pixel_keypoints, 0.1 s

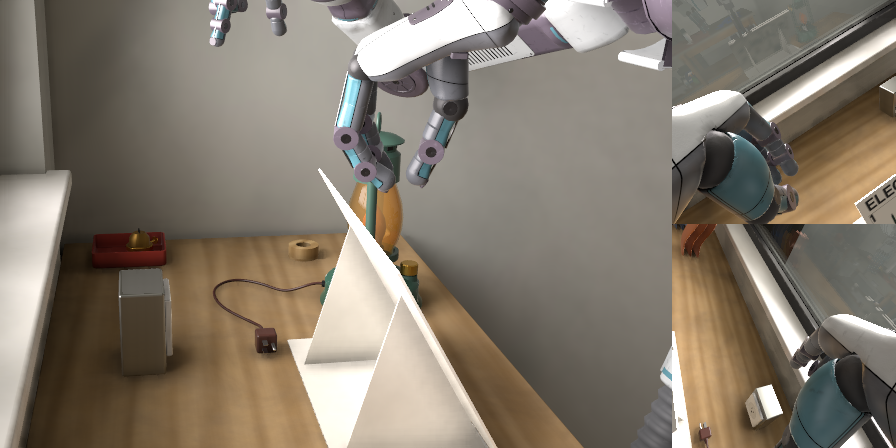R -121 -271 1312, 4 96 28, -53 26 -81, 85, tips 21 -14 152, 22 129 153, 9 54 93. L 58 -52 839, -4 89 46, 100 2 4, 10, tips 21 -43 153, 33 -73 155, 9 -73 154. Base. Camera 598, 3 -95 -30

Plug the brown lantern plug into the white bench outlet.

R406115492429217497394233496t500500500i501500500m500500500 L573214500582412500544410500t500500500i501500500m500500500 B500500500
